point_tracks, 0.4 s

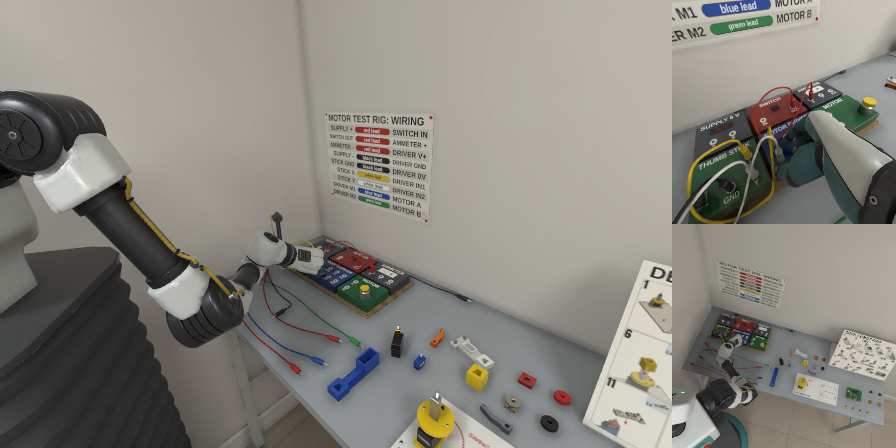R -66 127 1019, 8 42 90, 100 -3 -7, 13, tips 15 27 124, 15 67 125, 7 44 73, -10 40 65, -21 39 59. Base. Camera 580, -7 -91 -41
0: (308.1, 250.3, 0.910)
1: (308.7, 263.4, 1.020)
2: (319.3, 263.2, 1.018)
3: (0.015, 0.027, 0.124)
4: (0.015, 0.067, 0.125)
5: (0.007, 0.044, 0.073)
6: (-0.010, 0.040, 0.065)
7: (-0.021, 0.039, 0.059)
base: (0.000, 0.000, 0.000)

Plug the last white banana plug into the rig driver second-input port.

0: (308.1, 249.6, 0.909)
1: (309.8, 263.0, 1.019)
2: (318.3, 262.6, 1.017)
3: (0.015, 0.032, 0.124)
4: (0.015, 0.063, 0.125)
5: (0.006, 0.044, 0.074)
